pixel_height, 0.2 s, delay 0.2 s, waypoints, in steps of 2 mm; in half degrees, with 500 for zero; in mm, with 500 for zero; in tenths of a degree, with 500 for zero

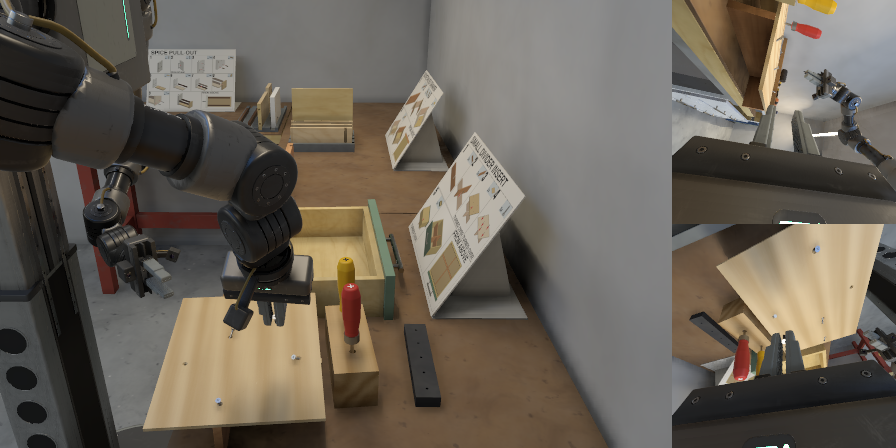R -88 455 668, -1 90 43, -100 -4 7, 7. L -318 545 902, 66 1 -75, 0 -100 -1, 24. Base. Camera 1469, 0 42 91, 100 0 0

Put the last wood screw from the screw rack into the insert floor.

R189337492515509495493 L164283462500500500500 B500500500
